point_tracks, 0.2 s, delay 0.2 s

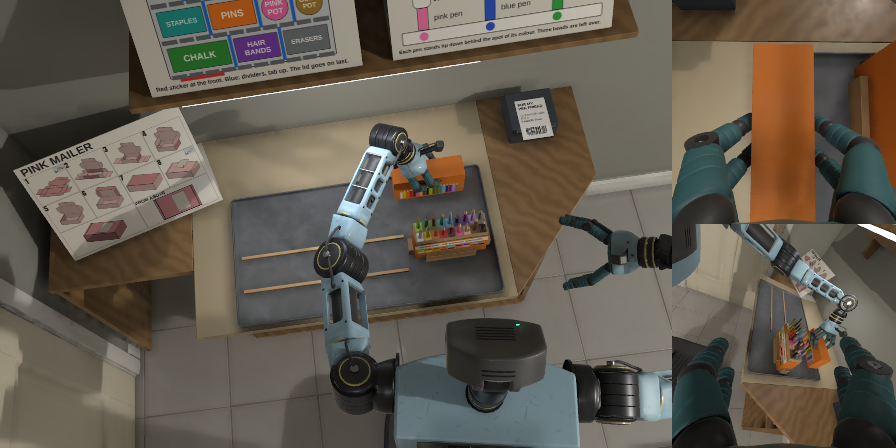R 471 56 1459, -82 2 57, -10 -99 -11, 112, tips 19 -66 131, 19 66 131, -19 66 131, -19 -66 131. L 229 -125 1807, 50 29 81, 11 91 -39, 49, tips 19 32 131, 19 -34 131, -19 -33 131, -19 32 131. Base. Camera 1729, -10 -38 -92
0: (632.1, 251.3, 1.391)
1: (571.2, 283.1, 1.466)
2: (567.2, 218.7, 1.452)
3: (0.019, -0.066, 0.131)
4: (0.019, 0.066, 0.131)
5: (-0.019, 0.066, 0.131)
6: (-0.019, -0.066, 0.131)
10: (406.5, 155.1, 1.710)
11: (429.0, 185.2, 1.794)
12: (424.7, 160.7, 1.821)
13: (0.019, 0.032, 0.131)
14: (0.019, -0.034, 0.131)
15: (-0.019, -0.033, 0.131)
16: (-0.019, 0.032, 0.131)
base: (0.000, 0.000, 0.000)

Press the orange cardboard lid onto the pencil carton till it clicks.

0: (632.1, 251.3, 1.391)
1: (571.3, 283.1, 1.466)
2: (567.2, 218.6, 1.452)
10: (406.5, 143.4, 1.630)
11: (430.4, 172.2, 1.716)
12: (426.8, 152.3, 1.737)
13: (0.019, 0.014, 0.127)
14: (0.019, -0.007, 0.124)
15: (-0.019, -0.006, 0.124)
16: (-0.019, 0.005, 0.123)
